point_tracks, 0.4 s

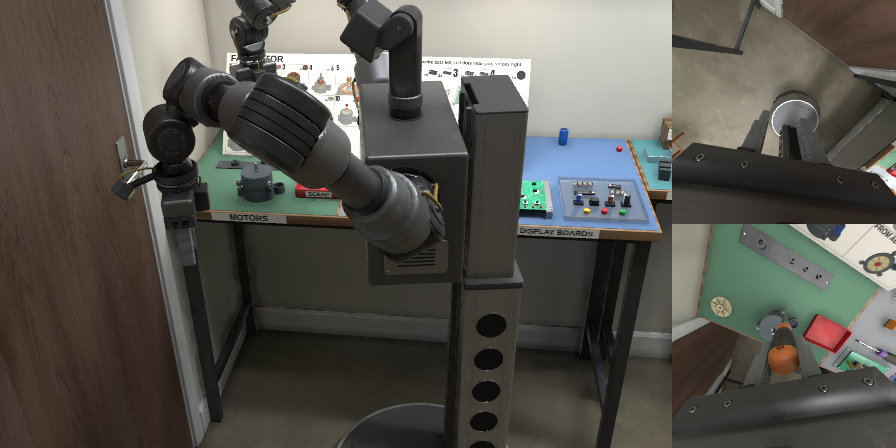R -202 -296 1941, 5 86 51, 87 -29 40, 31. L -241 42 1236, 5 86 52, -13 -51 85, 39. Base. Camera 962, -4 -86 -51
0: (251.6, 63.0, 1.880)
1: (247.3, 110.4, 1.931)
2: (265.4, 105.9, 1.951)
10: (176.8, 184.2, 1.174)
11: (188.7, 239.3, 1.261)
12: (187.5, 258.6, 1.211)
base: (0.000, 0.000, 0.000)

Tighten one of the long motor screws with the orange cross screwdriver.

0: (251.8, 65.9, 1.883)
1: (249.1, 112.6, 1.936)
2: (263.8, 109.0, 1.953)
10: (176.9, 184.2, 1.174)
11: (188.7, 239.3, 1.261)
12: (187.6, 258.6, 1.211)
